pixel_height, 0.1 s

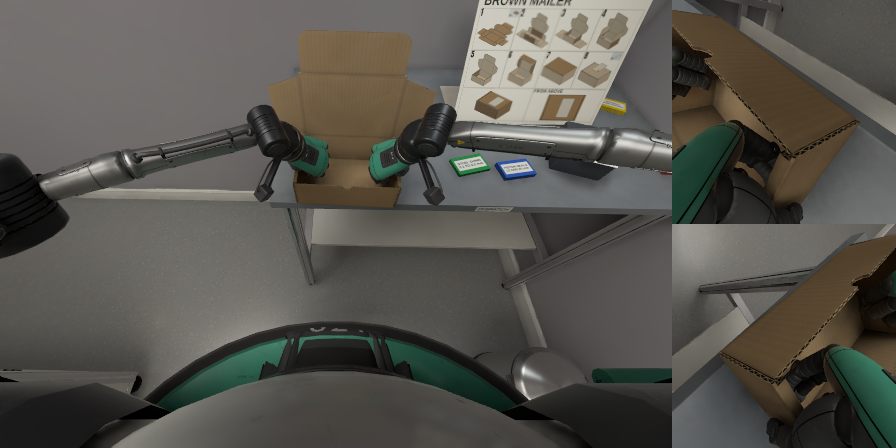R 142 478 417, 39 78 49, -90 42 5, 11, tips 16 36 123, 23 64 125, 6 60 124, -10 41 60, -22 40 54. L -79 477 441, -30 73 61, -91 -41 4, 9, tips 14 -28 123, 23 -55 125, 6 -51 124, -10 -41 61, -21 -40 55. Base. Head 0 57. Camera 515, 0 87 50, 100 0 0

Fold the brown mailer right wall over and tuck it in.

R402167037500499499489t500504499i500498499m500499500r500500498l501501498 L314160038501499500491t500494499i499505499m500502500r499500498l500500499 B500500500
